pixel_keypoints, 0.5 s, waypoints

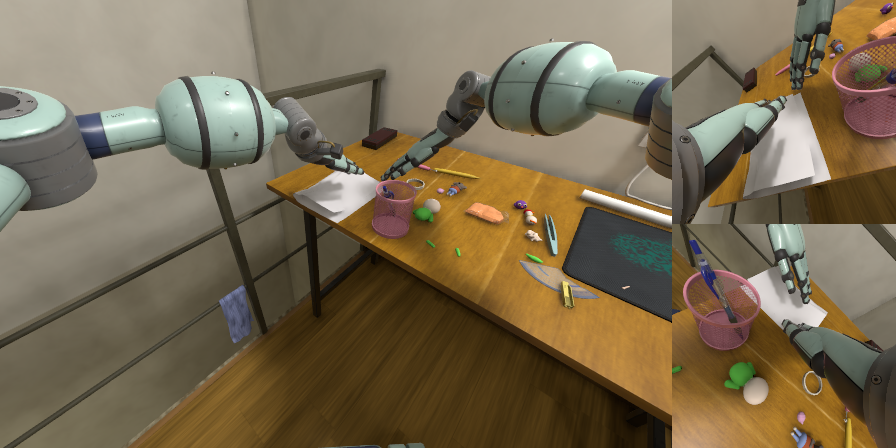R 212 -90 642, 22 83 51, -84 -10 54, 30, tips 55 104 74, 27 143 97, 4 154 102, -17 145 98. L -6 -71 634, 0 78 62, -49 54 -68, 27, tips 56 -104 75, 27 -143 97, 4 -148 109, -17 -142 101. Camera 1123, 0 -78 -63

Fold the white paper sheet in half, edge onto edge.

R585376510597449515580448506t501500500i500500500m500500500r500499501 L497385503492466499503449506t500501501i500501501m500495494r500497496
